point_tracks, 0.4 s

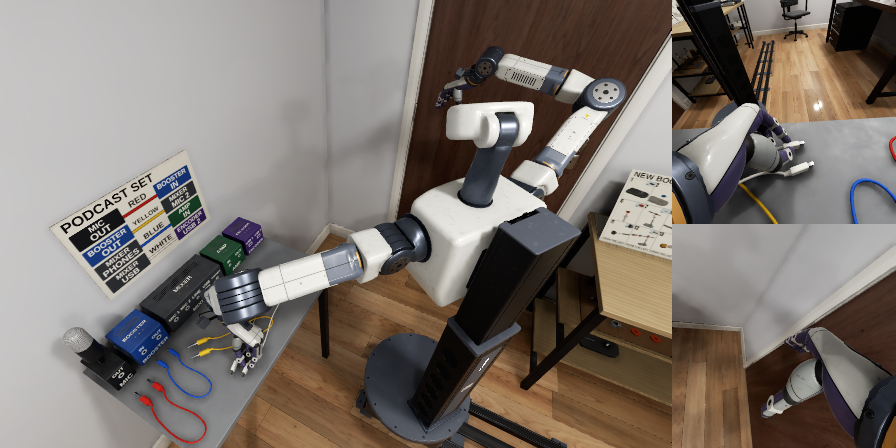R 426 -428 1187, 0 74 68, -45 -60 66, 96, tips 15 -12 123, 21 106 124, 4 106 125, -13 107 122, -28 104 102. L -260 410 916, -9 97 23, -98 -12 13, 0, tips 16 -37 123, 18 -56 124, 6 -44 71, -10 -40 63, -21 -39 57. Base. Camera 939, 0 -74 -68
0: (455.7, 76.8, 1.106)
1: (458.3, 115.9, 1.149)
2: (437.3, 104.7, 1.225)
3: (0.015, -0.012, 0.123)
4: (0.021, 0.106, 0.124)
5: (0.004, 0.106, 0.125)
6: (-0.013, 0.107, 0.122)
7: (-0.028, 0.104, 0.102)
10: (247.3, 326.5, 0.889)
11: (242.9, 362.6, 0.917)
12: (249.3, 363.8, 0.915)
13: (0.016, -0.037, 0.123)
14: (0.018, -0.056, 0.124)
15: (0.006, -0.044, 0.071)
16: (-0.010, -0.040, 0.063)
17: (-0.021, -0.039, 0.057)
base: (0.000, 0.000, 0.000)

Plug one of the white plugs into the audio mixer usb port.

0: (455.7, 76.9, 1.106)
1: (458.3, 116.0, 1.149)
2: (437.3, 104.8, 1.225)
10: (247.3, 326.5, 0.889)
11: (242.8, 362.6, 0.917)
12: (249.4, 363.9, 0.915)
13: (0.018, -0.058, 0.114)
14: (0.020, -0.035, 0.115)
15: (0.006, -0.044, 0.066)
16: (-0.010, -0.040, 0.059)
17: (-0.020, -0.040, 0.054)
